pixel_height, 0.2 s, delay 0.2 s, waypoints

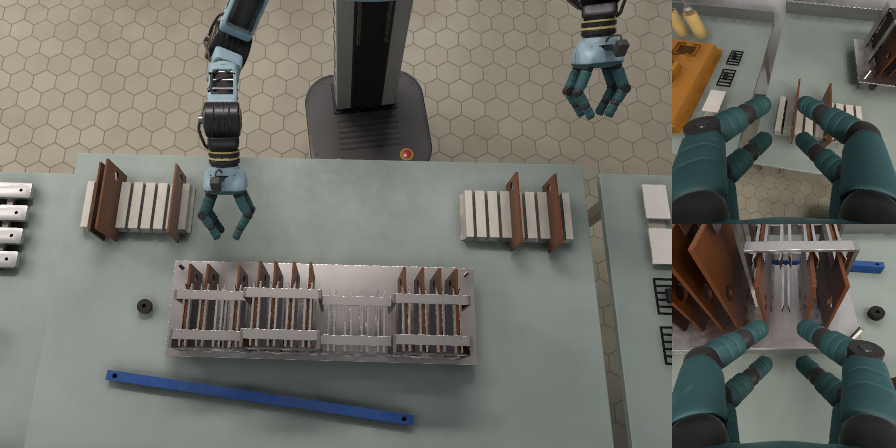R -225 1097 343, -1 57 -82, -100 1 2, 23, tips 18 -20 131, 19 19 131, -19 19 131, -19 -19 131. L 488 973 543, 9 57 -82, -99 -1 -11, 21, tips 19 18 131, 19 -18 131, -19 -19 131, -19 19 131. Base. Camera 1243, -1 95 31, 100 1 0

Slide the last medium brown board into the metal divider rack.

R171188150500500501499t500501500i500500499m500500500r500499500 L594109270500501499501t500500500i500500500m500499500r500500500 B501500500
